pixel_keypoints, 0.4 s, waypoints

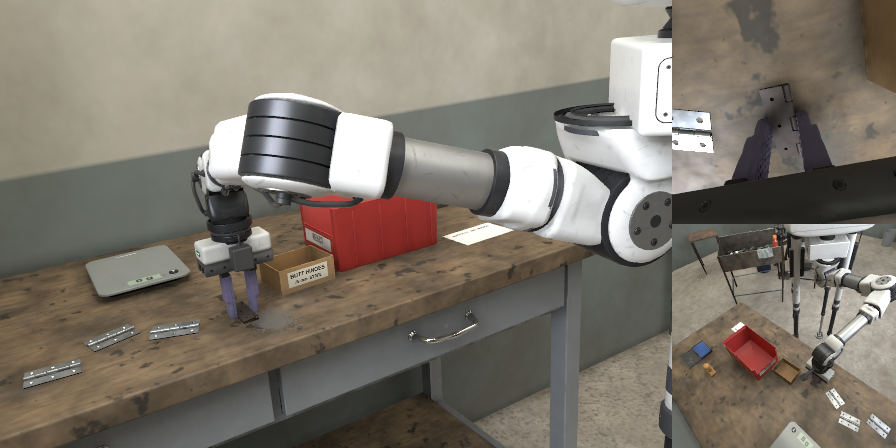R -151 134 973, 10 95 29, 88 -22 43, 26. Camera 413, -9 -95 -29

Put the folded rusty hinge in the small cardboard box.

R394496493393607493416595494
